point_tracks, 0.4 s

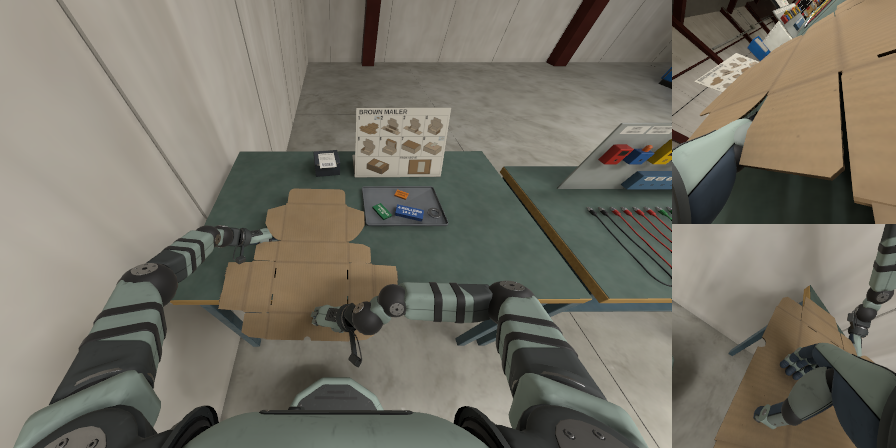R -22 300 659, 2 59 81, -95 -25 20, 58, tips 13 4 105, 17 74 105, 3 74 106, -10 75 102. L -239 90 856, 23 59 77, -76 61 -23, 24, tips 47 -88 62, 22 -120 81, 4 -129 86, -15 -122 82. Base. Head 0 50. Camera 1557, 0 -64 -77
0: (325.6, 314.5, 0.562)
1: (340.2, 329.6, 0.651)
2: (315.3, 320.5, 0.667)
3: (0.013, 0.004, 0.105)
4: (0.017, 0.074, 0.105)
5: (0.003, 0.074, 0.106)
6: (-0.010, 0.075, 0.102)
10: (256.6, 228.7, 0.763)
11: (267.5, 250.2, 0.851)
12: (277.1, 242.9, 0.861)
13: (0.047, -0.088, 0.062)
14: (0.022, -0.120, 0.081)
15: (0.004, -0.129, 0.086)
16: (-0.015, -0.122, 0.082)
base: (0.000, 0.000, 0.000)
head: (0.002, 0.873)

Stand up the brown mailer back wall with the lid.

0: (324.6, 306.5, 0.547)
1: (339.7, 323.1, 0.636)
2: (314.3, 314.0, 0.652)
3: (0.013, 0.004, 0.104)
4: (0.017, 0.075, 0.105)
5: (0.004, 0.074, 0.106)
10: (257.4, 228.5, 0.763)
11: (268.4, 250.0, 0.851)
12: (277.9, 242.8, 0.861)
14: (0.023, -0.120, 0.082)
16: (-0.015, -0.121, 0.082)
head: (0.000, 0.872)
